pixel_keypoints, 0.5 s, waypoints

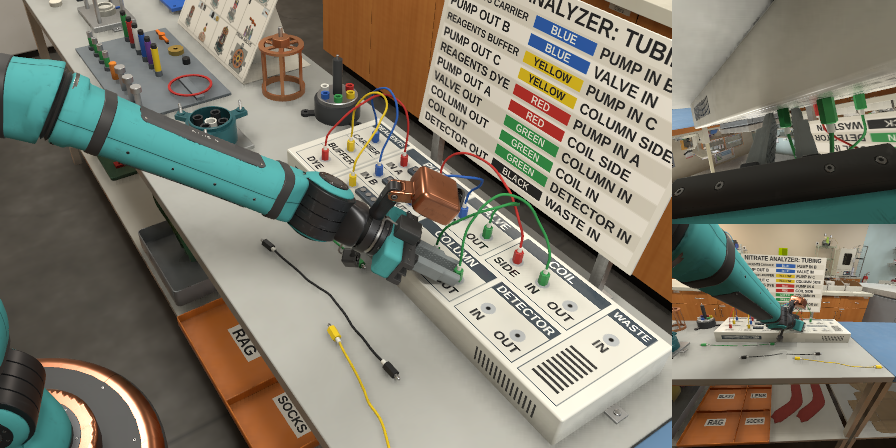R 173 72 982, 88 43 19, 15 -64 75, 19. Camera 769, 0 -76 -65

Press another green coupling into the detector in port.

R513491479580561484582533488
